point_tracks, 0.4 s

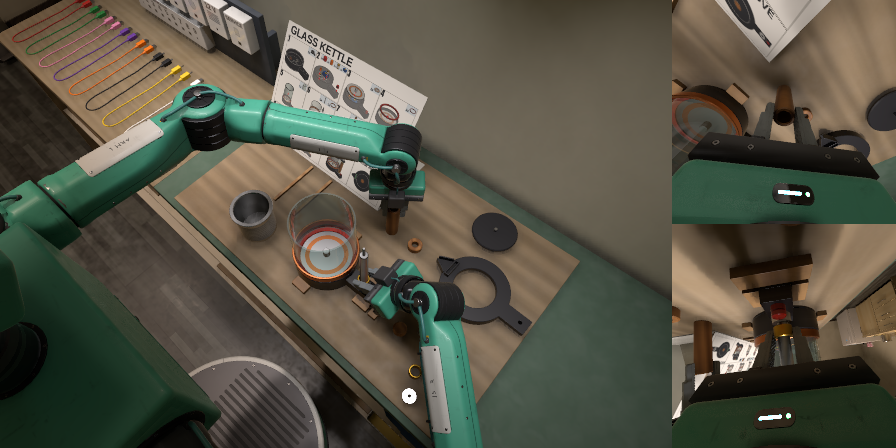R 60 116 907, -54 -9 84, -65 67 -35, 26. L 129 -31 959, 6 51 86, 99 4 -9, 28. Base. Camera 916, -6 -51 -86
0: (401.4, 290.3, 0.806)
1: (370.1, 270.1, 0.915)
2: (356.5, 285.5, 0.899)
10: (396.3, 177.3, 0.856)
11: (403.7, 209.8, 0.957)
12: (381.9, 208.9, 0.961)
base: (0.000, 0.000, 0.000)

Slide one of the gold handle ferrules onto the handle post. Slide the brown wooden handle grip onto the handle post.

0: (401.5, 291.4, 0.810)
1: (366.6, 275.4, 0.914)
2: (360.6, 282.2, 0.907)
10: (396.3, 177.4, 0.856)
11: (397.3, 209.6, 0.958)
12: (388.2, 209.3, 0.960)
